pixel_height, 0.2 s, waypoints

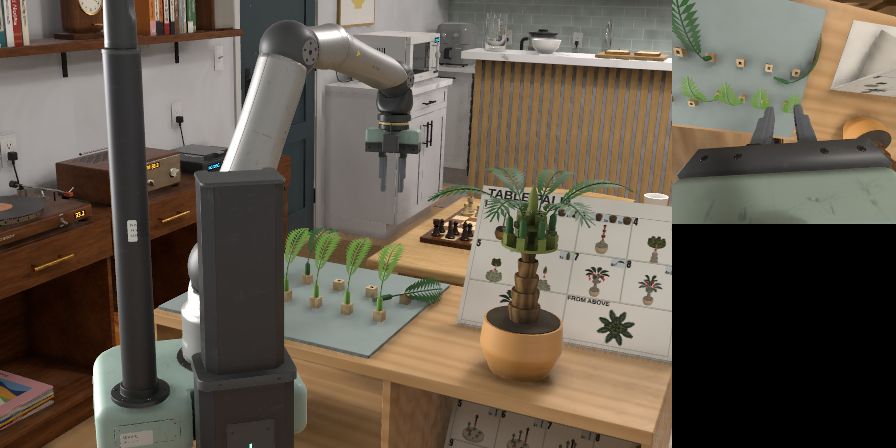R 125 420 1724, 0 100 -6, 98 -1 -22, 26. Base. Camera 686, 0 28 96, 100 -2 0

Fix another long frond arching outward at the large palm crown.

R373195238500508500500 B500500500
